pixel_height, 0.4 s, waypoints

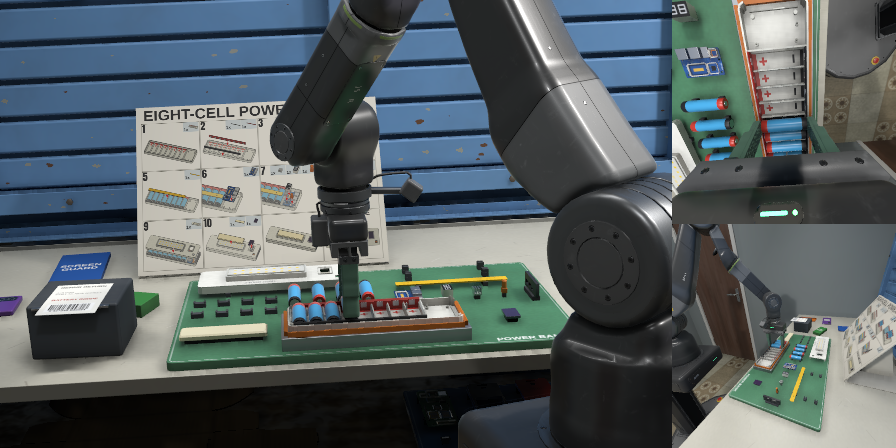R 1 413 1158, 0 100 0, 6 0 -100, 64. Camera 476, -1 26 97, 100 4 0

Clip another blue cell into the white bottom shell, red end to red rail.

R348299060500500500515
